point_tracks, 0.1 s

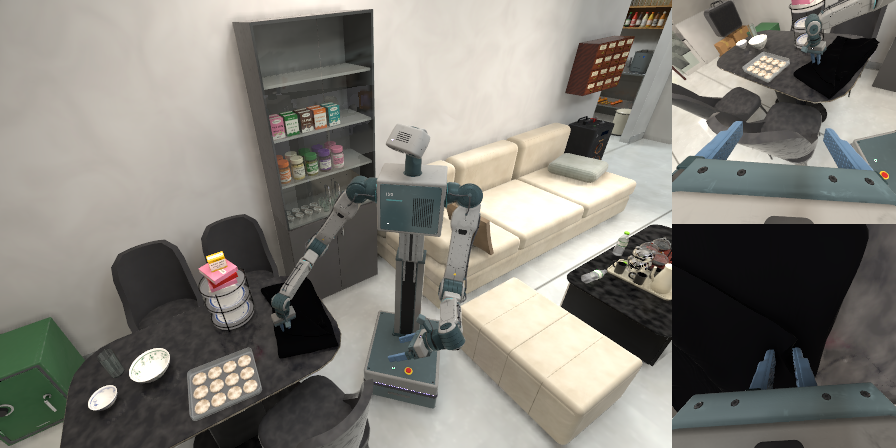R -257 526 1734, 1 76 65, -88 32 -36, 24. L 221 449 1224, -75 39 54, 47 -25 84, 110. Camera 2162, -8 -83 -55
0: (282.0, 312.3, 1.656)
1: (288.6, 324.2, 1.742)
2: (280.7, 327.9, 1.726)
10: (426.2, 340.8, 1.160)
11: (402.0, 338.0, 1.279)
12: (390.5, 358.4, 1.170)

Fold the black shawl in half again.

0: (282.8, 311.9, 1.657)
1: (289.0, 324.0, 1.743)
2: (281.7, 327.4, 1.728)
10: (426.2, 340.9, 1.160)
11: (402.0, 338.0, 1.279)
12: (390.5, 358.4, 1.169)
